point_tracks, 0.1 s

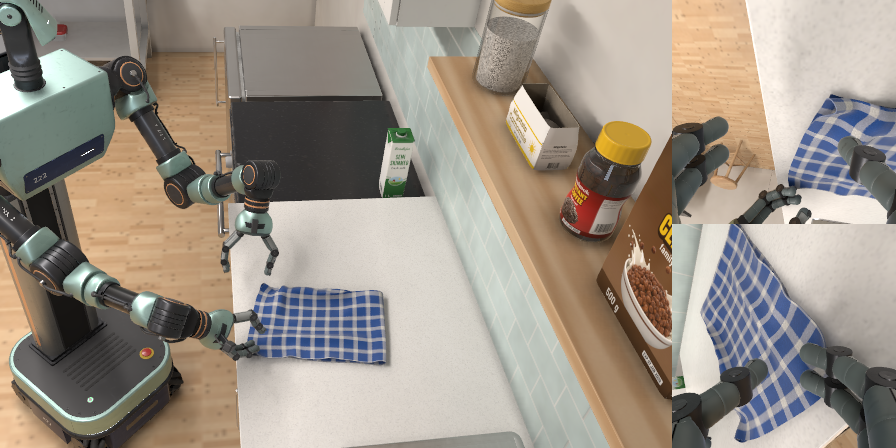R -183 258 1509, 67 29 69, -47 88 9, 24, tips 0 -21 145, 12 20 146, -12 20 147. L -217 106 1635, -17 95 27, 97 12 19, 83, tips 0 50 146, 12 -50 147, -12 -50 147. Camera 2194, 9 -73 -68
0: (212.4, 327.1, 1.427)
1: (258.9, 328.3, 1.508)
2: (250.0, 345.1, 1.511)
3: (0.000, -0.021, 0.145)
4: (0.012, 0.020, 0.146)
5: (-0.012, 0.020, 0.147)
10: (253.4, 219.8, 1.603)
11: (267.6, 268.5, 1.645)
12: (225.5, 263.9, 1.625)
13: (0.000, 0.050, 0.146)
14: (0.012, -0.050, 0.147)
15: (-0.012, -0.050, 0.147)

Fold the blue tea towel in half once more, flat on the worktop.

0: (213.0, 330.7, 1.430)
1: (259.4, 331.8, 1.510)
2: (250.5, 348.6, 1.514)
3: (0.000, -0.020, 0.145)
5: (-0.012, 0.019, 0.147)
10: (253.5, 219.8, 1.603)
11: (267.7, 268.5, 1.645)
12: (225.4, 263.9, 1.625)
13: (0.000, 0.051, 0.146)
15: (-0.012, -0.051, 0.147)
